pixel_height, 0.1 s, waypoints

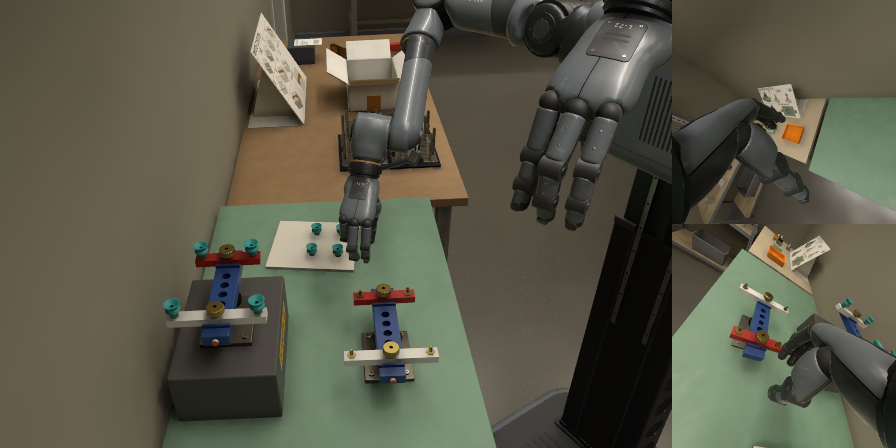R 27 730 951, 1 100 -1, -32 -1 -95, 43, tips 17 16 124, 26 76 125, 6 76 125, -13 40 67. L 192 286 471, 0 100 0, 65 0 76, 96, tips 17 13 122, 29 -106 123, 6 -107 125, -18 -107 121. Base. Camera 875, -2 58 82, 100 4 0

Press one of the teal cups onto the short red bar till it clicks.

R355237133501502499501t500500500i500500500m500500500r500500500 L564172589500501500500 B500500500
